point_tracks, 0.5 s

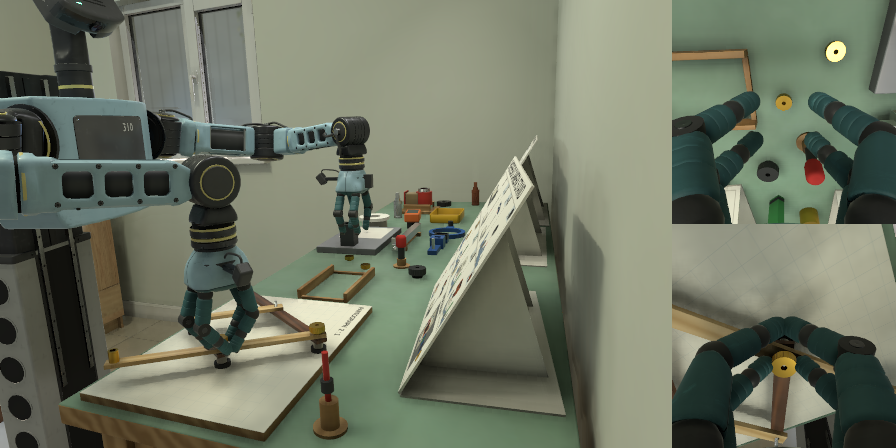R -153 160 666, 5 98 20, -79 16 -59, 0, tips 19 -5 130, 19 6 130, -19 16 131, -19 -17 131. L 43 5 1141, 5 98 20, 41 -20 89, 36, tips 19 26 131, 19 -26 131, -19 -26 131, -19 26 131. Base. Camera 326, -5 -98 -20
0: (215.0, 255.3, 0.642)
1: (230.5, 337.1, 0.672)
2: (217.0, 341.5, 0.660)
3: (0.019, -0.005, 0.130)
4: (0.019, 0.006, 0.130)
5: (-0.019, 0.016, 0.131)
6: (-0.019, -0.017, 0.131)
10: (351.3, 174.4, 1.117)
11: (357.7, 222.8, 1.166)
12: (348.7, 227.7, 1.116)
13: (0.019, 0.026, 0.131)
14: (0.019, -0.026, 0.131)
15: (-0.019, -0.026, 0.131)
16: (-0.019, 0.026, 0.131)
base: (0.000, 0.000, 0.000)

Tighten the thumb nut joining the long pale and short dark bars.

0: (209.0, 255.7, 0.639)
1: (225.5, 339.0, 0.665)
2: (210.6, 341.2, 0.661)
3: (0.019, 0.005, 0.125)
4: (0.019, -0.010, 0.121)
5: (-0.019, -0.002, 0.123)
6: (-0.019, 0.002, 0.123)
10: (351.2, 174.4, 1.117)
11: (357.7, 222.8, 1.166)
12: (348.7, 227.6, 1.116)
14: (0.019, -0.025, 0.131)
15: (-0.019, -0.025, 0.131)
16: (-0.019, 0.026, 0.132)
